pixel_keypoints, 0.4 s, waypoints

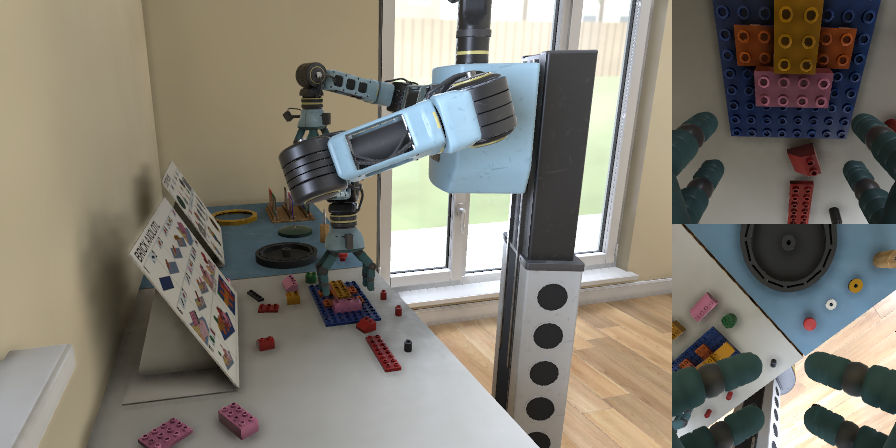R -63 -186 1397, 2 96 27, 44 -25 87, 22, tips 19 -19 109, 19 19 109, -19 20 109, -19 -20 109. L 23 138 1124, 5 99 14, 97 -8 23, 87, tips 18 52 131, 19 -51 132, -19 -51 132, -19 51 132. Base. Camera 511, -1 -96 -27

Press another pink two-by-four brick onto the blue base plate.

R476334499474401502479398497t500501499m500500500r500500500 L481524403508597433467621381t500501500i500498500m500498500r500502500 B501501500
